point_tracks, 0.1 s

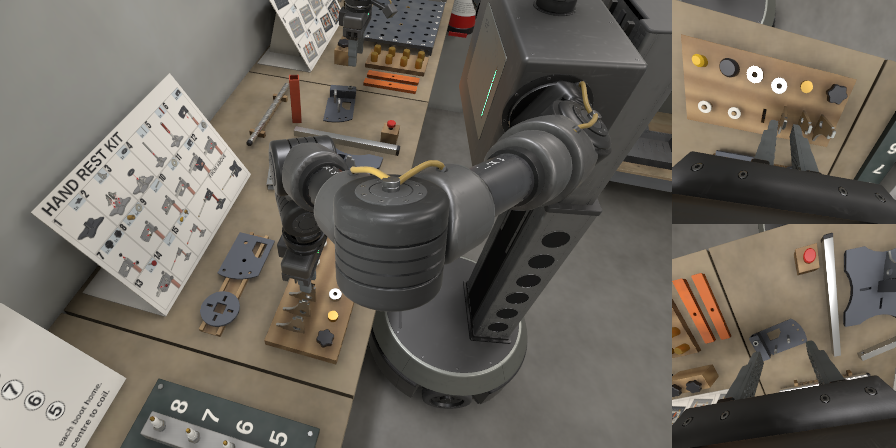R 53 -447 1131, -1 64 77, -28 73 -62, 60. L -52 105 797, -1 64 77, -27 74 -62, 19. Base. Camera 771, 1 -64 -77
0: (357.4, 7.0, 1.040)
1: (358.6, 46.6, 1.156)
2: (351.0, 61.3, 1.106)
10: (303.8, 240.0, 0.705)
11: (303.7, 288.0, 0.785)
12: (310.3, 271.0, 0.809)
base: (0.000, 0.000, 0.000)

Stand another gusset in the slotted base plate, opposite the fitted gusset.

0: (357.2, 7.1, 1.040)
1: (358.5, 46.6, 1.157)
2: (350.9, 61.4, 1.107)
10: (303.6, 244.4, 0.715)
11: (303.4, 291.4, 0.795)
12: (309.9, 274.5, 0.819)
